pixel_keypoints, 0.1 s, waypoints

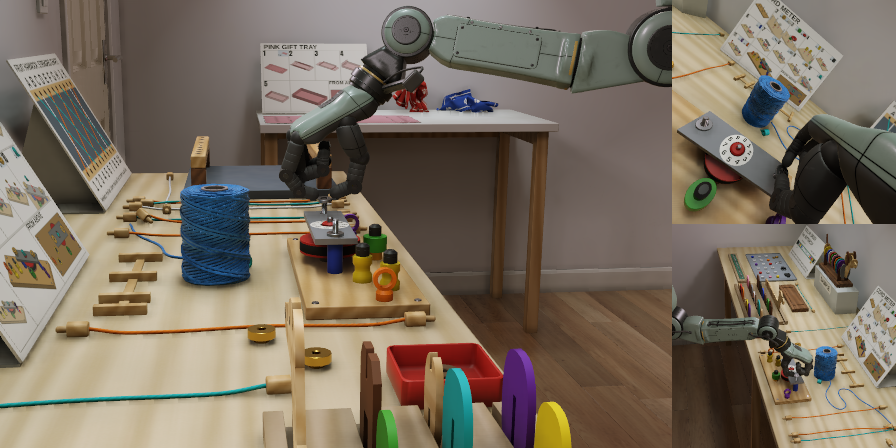R -20 -33 1268, -1 98 22, -99 2 -11, 6, tips 22 37 129, 24 70 131, 8 54 78, -13 51 69. Camera 318, 1 -98 -21

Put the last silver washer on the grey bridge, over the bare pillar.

R486342501492468500478469501t500505498i501496498m500500500r500500500
